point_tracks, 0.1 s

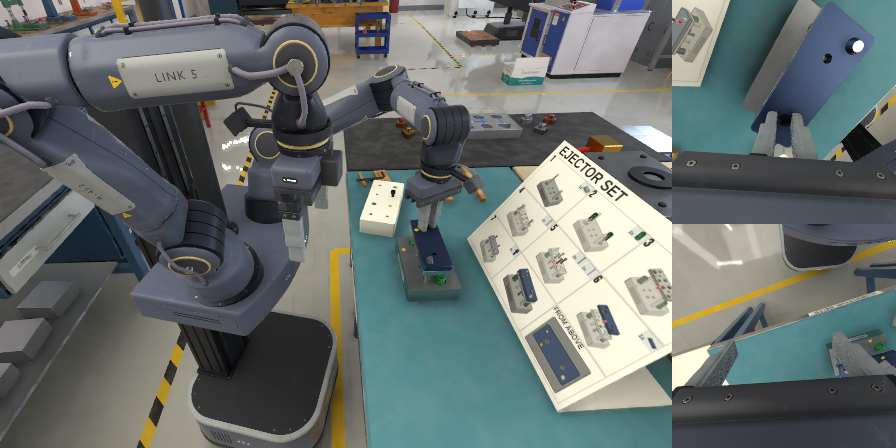R -36 1 501, 2 79 62, 22 -61 76, 110. L 201 -2 769, 2 79 62, -88 31 -36, 16. Base. Camera 589, -2 -79 -62
0: (303.0, 146.1, 0.427)
1: (295.4, 254.2, 0.451)
2: (321.1, 198.4, 0.550)
10: (435.2, 174.5, 0.694)
11: (420.1, 224.7, 0.762)
12: (432.9, 219.7, 0.775)
base: (0.000, 0.000, 0.000)

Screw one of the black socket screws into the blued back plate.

0: (302.9, 146.1, 0.427)
1: (295.4, 254.2, 0.451)
2: (321.1, 198.4, 0.550)
10: (435.6, 172.4, 0.691)
11: (420.5, 223.1, 0.759)
12: (433.2, 217.9, 0.772)
